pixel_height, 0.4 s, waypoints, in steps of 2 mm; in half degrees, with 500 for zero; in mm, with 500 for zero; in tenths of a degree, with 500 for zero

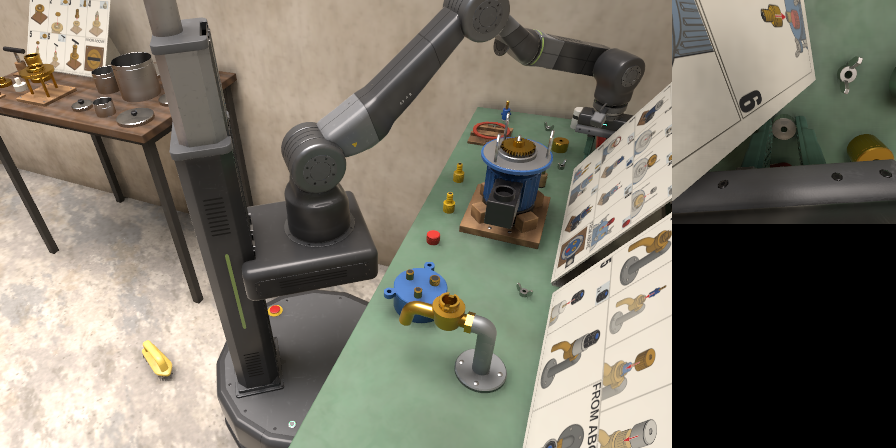R 588 683 1084, 0 100 0, -84 0 55, 24. Base. Camera 1459, -4 61 79, 100 6 0

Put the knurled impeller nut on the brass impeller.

R588137414500500500489 B500500500
